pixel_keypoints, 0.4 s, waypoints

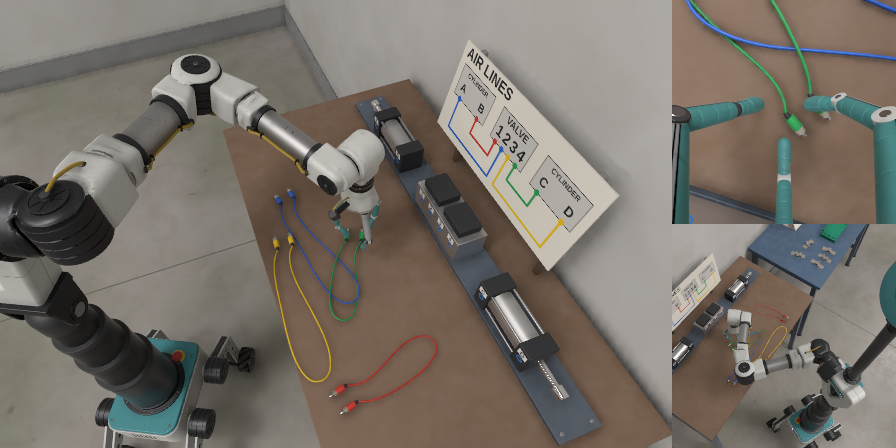R 59 29 1098, 4 57 82, -28 -78 56, 48, tips 0 -30 199, 26 15 199, -26 15 199. Base. Camera 968, -4 -57 -82

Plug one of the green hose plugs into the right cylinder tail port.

R525482533527535534522511526t500508500i494496500m506496500 B500500500
